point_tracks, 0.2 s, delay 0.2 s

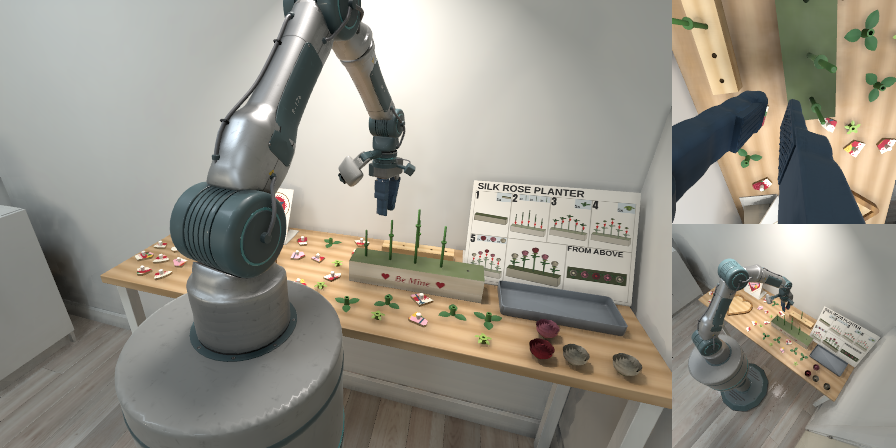R 137 -39 1038, 1 91 41, -68 31 -66, 17. Base. Camera 600, -2 -91 -41
0: (383.7, 169.3, 0.989)
1: (385.7, 207.6, 1.050)
2: (378.2, 211.3, 1.026)
base: (0.000, 0.000, 0.000)

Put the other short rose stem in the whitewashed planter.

0: (412.3, 170.7, 1.050)
1: (413.0, 206.9, 1.111)
2: (405.7, 210.1, 1.089)
